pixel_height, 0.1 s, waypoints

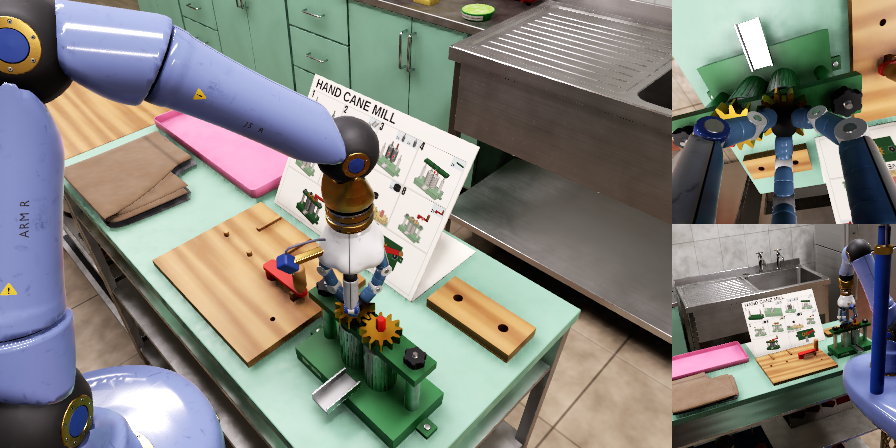R -4 569 508, 0 100 0, 6 0 100, 18, tips 0 -16 146, 13 8 146, -16 9 146. Base. Camera 720, -3 64 77, 100 5 0

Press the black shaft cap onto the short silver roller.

R353301146500500500485t500516491i478489486m521488487 B500500500
